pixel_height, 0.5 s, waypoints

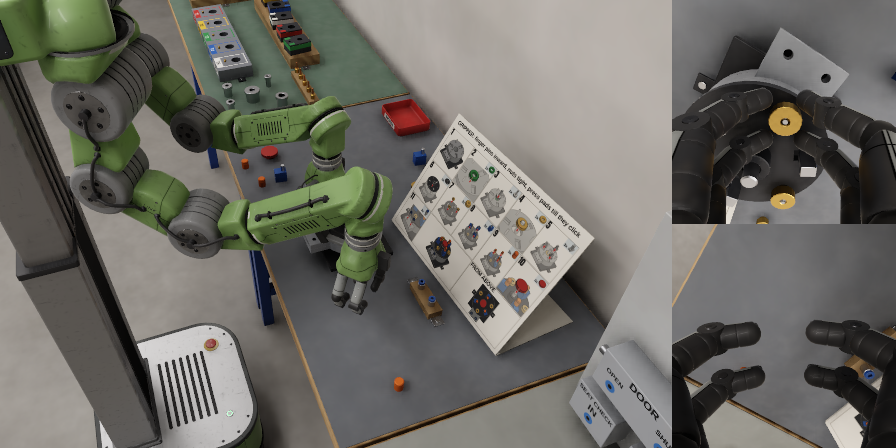R 40 889 718, 0 100 0, 48 0 88, 29, tips 18 -23 130, 18 23 131, -18 23 131, -18 -23 130. L -23 914 961, 0 100 0, -76 0 65, 17, tips 18 16 146, 18 -17 147, -18 -16 147, -18 16 146. Base. Camera 1012, 0 70 72, 100 1 0

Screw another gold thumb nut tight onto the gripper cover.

R359295123500500500499t500500500i500500500m500500499r500500500 L327215100500431499484t500493500i500509500m500511500r500492500 B500500500
